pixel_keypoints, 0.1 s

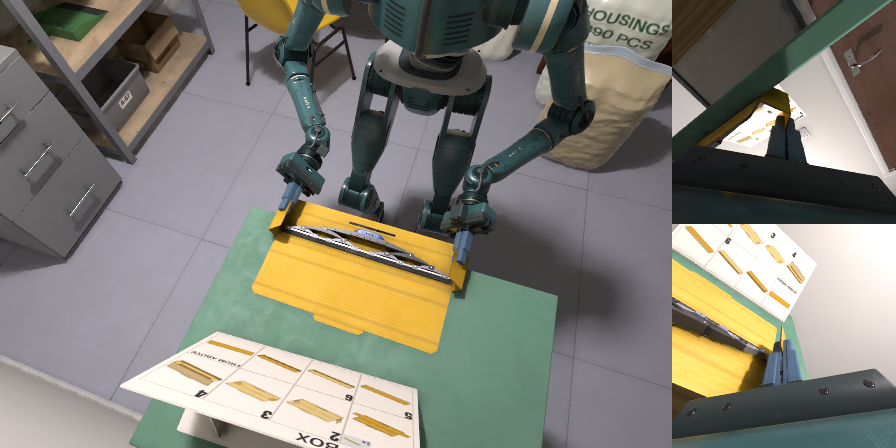R -117 -39 972, -34 83 -45, -65 -55 -52, 1. L 261 74 893, -33 83 -44, 59 -18 -79, 1. Base. Camera 871, -4 -49 -87

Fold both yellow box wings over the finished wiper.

R468416503451478502448473504 L632483503623550505618552500 B500500500
